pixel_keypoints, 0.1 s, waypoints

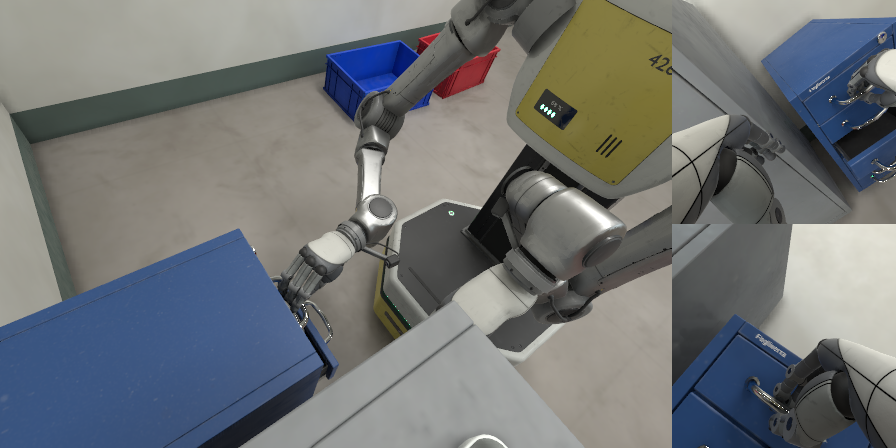R -75 139 656, -62 77 12, -35 -14 -93, 0, tips 17 41 134, 26 57 134, 7 48 132, -11 53 130. L 163 162 558, -13 60 79, 82 -38 43, 104, tips 9 10 133, 25 -112 135, 6 -113 135, -11 -113 131. Camera 1160, 13 -60 -79

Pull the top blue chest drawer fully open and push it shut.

R499538499460613501455613501t501503499i500502500m501503501r500501500 L638603500
